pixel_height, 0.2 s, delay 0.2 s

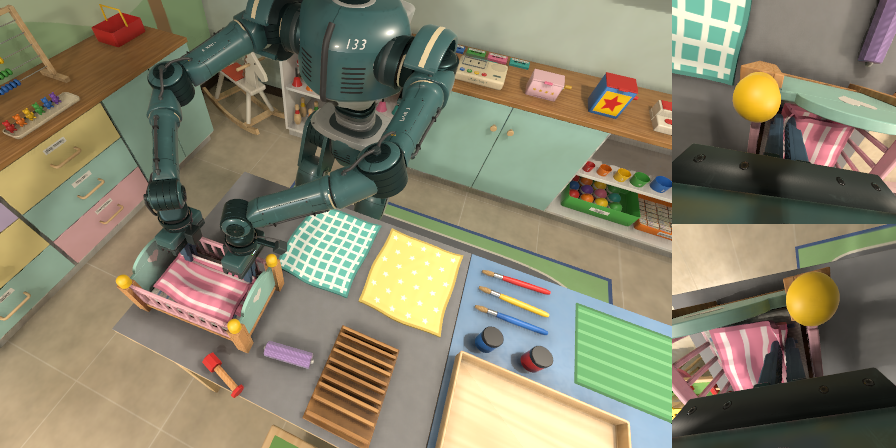R -343 764 450, -5 99 -10, 34 10 93, 7. L -185 763 393, -4 99 -10, -35 -11 -93, 4. Base. Camera 846, 3 81 59, 100 -4 0

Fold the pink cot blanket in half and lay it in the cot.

R189254082500500500507 L248275083500500500511 B500500500
